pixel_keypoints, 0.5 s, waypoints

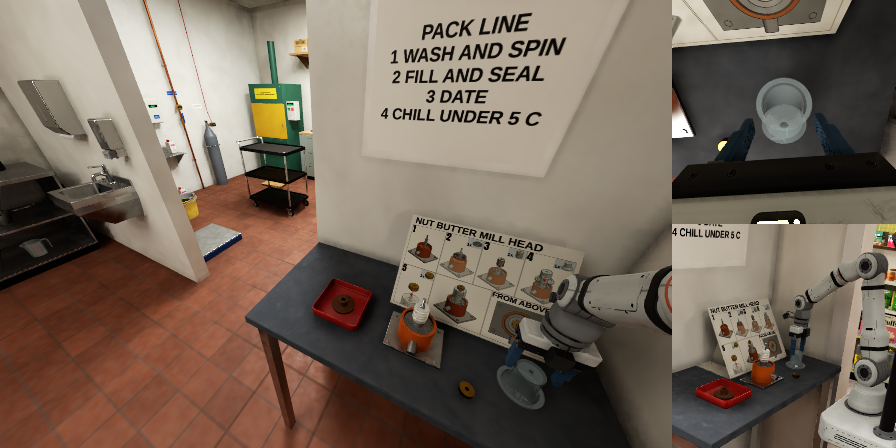R 436 322 496, 0 86 50, 89 24 -40, 73. Base. Camera 609, 0 -86 -51

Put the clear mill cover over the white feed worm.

R718674517667706514718737515
